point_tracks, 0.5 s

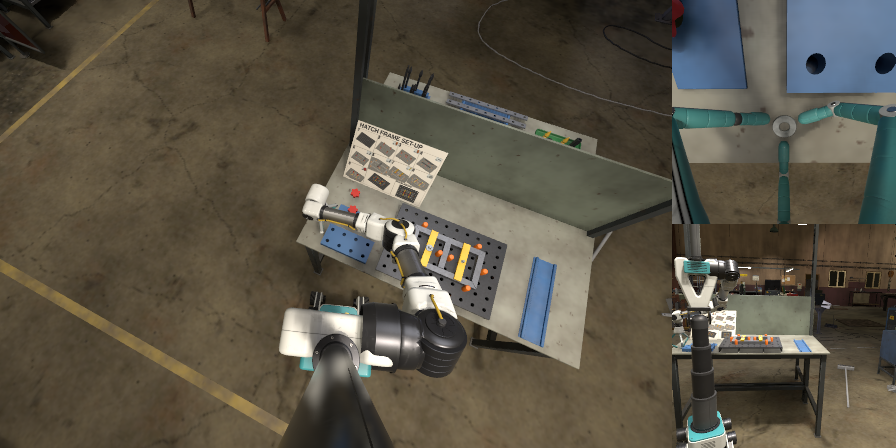R -72 -9 1336, 1 36 93, -82 54 -20, 41, tips 0 -27 167, 24 14 167, -24 13 167. Base. Camera 2042, 0 -36 -93
0: (319.3, 211.6, 1.224)
1: (325.8, 217.9, 1.342)
2: (315.6, 224.4, 1.330)
3: (0.000, -0.027, 0.167)
4: (0.024, 0.014, 0.167)
5: (-0.024, 0.013, 0.167)
base: (0.000, 0.000, 0.000)

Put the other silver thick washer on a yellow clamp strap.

0: (319.4, 211.8, 1.225)
1: (324.6, 218.9, 1.342)
2: (316.9, 223.8, 1.332)
3: (0.000, -0.019, 0.167)
4: (0.016, 0.009, 0.167)
5: (-0.016, 0.010, 0.167)
